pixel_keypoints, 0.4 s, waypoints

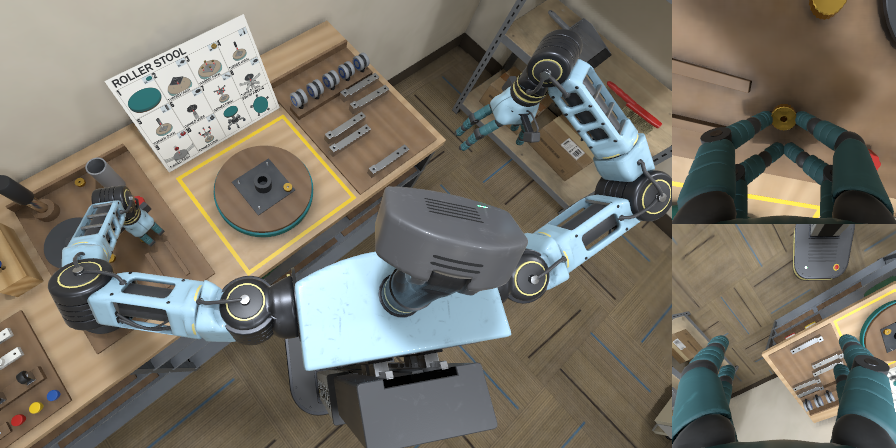R 338 -193 822, -9 35 93, -98 12 -14, 112, tips 19 -66 131, 19 66 131, -19 66 131, -19 -66 131. L -532 24 1072, -9 35 93, -81 -58 14, 21, tips 19 18 131, 19 -19 131, -19 -7 127, -19 7 126. Base. Camera 1861, 9 -35 -93

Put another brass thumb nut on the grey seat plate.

R682313500680363500624371500 L297483489311503489318510491t500490497i500515494m500503499r500497499 B500500500
